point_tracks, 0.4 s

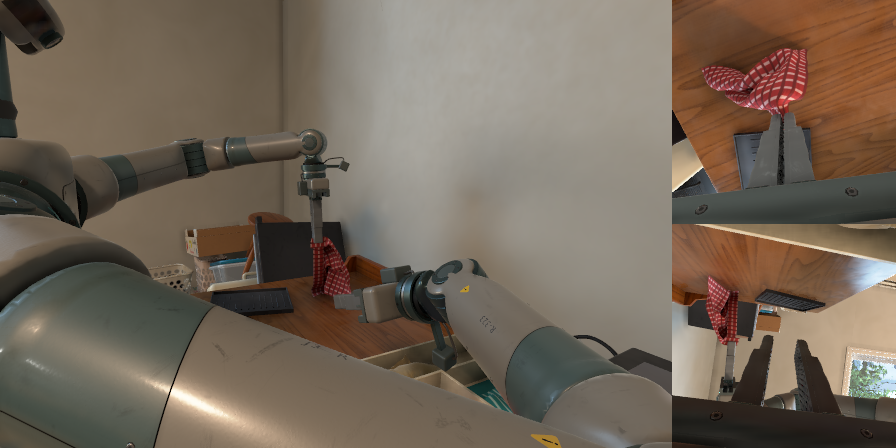R 23 133 680, -50 19 84, -85 8 -52, 26. L -51 39 1070, 4 99 17, 30 15 -94, 2. Base. Camera 423, 2 -98 -18
0: (390.8, 297.2, 0.579)
1: (359.0, 296.5, 0.693)
2: (337.1, 301.2, 0.668)
10: (314.2, 193.8, 1.050)
11: (317.5, 237.9, 1.059)
12: (315.5, 236.4, 1.080)
base: (0.000, 0.000, 0.000)

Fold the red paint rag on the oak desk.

0: (390.9, 297.3, 0.579)
1: (359.1, 296.5, 0.692)
2: (337.2, 301.3, 0.668)
10: (314.9, 178.4, 1.022)
11: (318.1, 223.7, 1.030)
12: (318.2, 222.7, 1.049)
